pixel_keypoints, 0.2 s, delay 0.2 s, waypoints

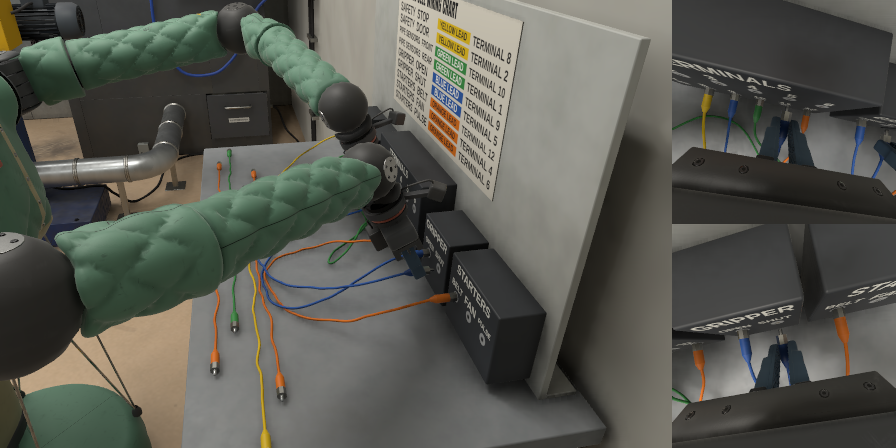R 137 74 894, 43 73 53, 19 50 -85, 13. L 103 -55 1037, 43 73 53, 18 50 -85, 13. Base. Camera 600, 0 -86 -51

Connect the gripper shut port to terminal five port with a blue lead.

R563484506587556498591565510 L535383501561459507557452496 B500500500
